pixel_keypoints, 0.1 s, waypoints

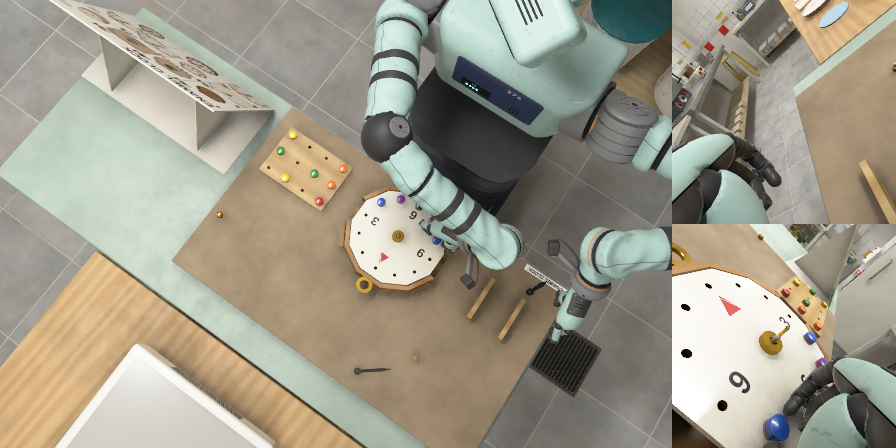R 213 32 1279, -2 25 97, -76 -63 15, 16, tips 14 20 91, 14 59 92, 5 37 59. L 412 178 1144, -1 25 97, 27 -93 24, 24, tips 14 -14 90, 13 -65 92, 5 -36 62. Base. Camera 1289, 1 -24 -97

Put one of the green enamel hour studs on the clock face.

R610499495604527496593513495t501500500i500500500m500500503 L740628500718619501712657499t500500500i500500500m500500500 B500500500
